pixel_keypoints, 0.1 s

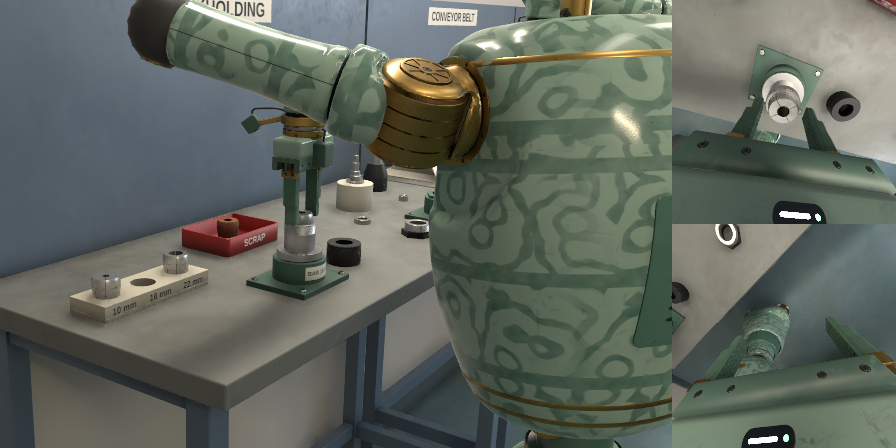R 350 -202 1426, -4 97 26, 86 -10 51, 110. L -53 -19 1258, -3 97 26, 44 -22 87, 56. Base. Camera 422, 4 -97 -26

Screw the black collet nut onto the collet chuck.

R703224500 L468347496 B500500500
